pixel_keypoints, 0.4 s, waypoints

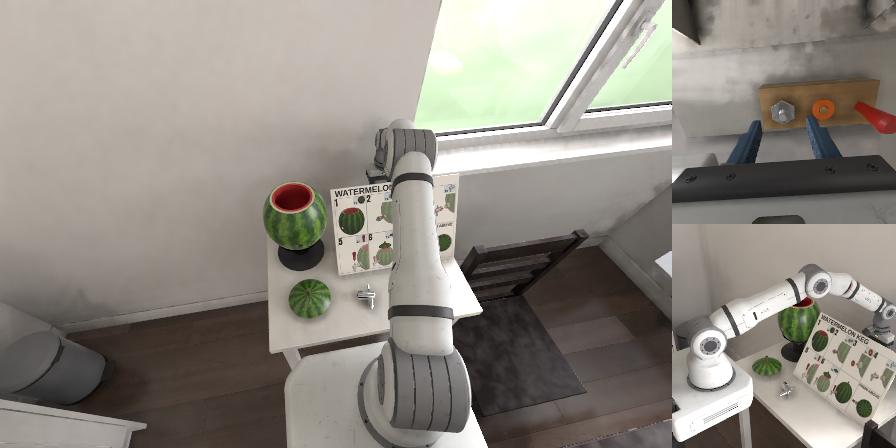R 169 -131 1073, 0 64 76, -98 14 -11, 54. Base. Head -10 50. Camera 837, 0 -64 -77

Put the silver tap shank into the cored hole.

R545426534548459531534461532 B500500500
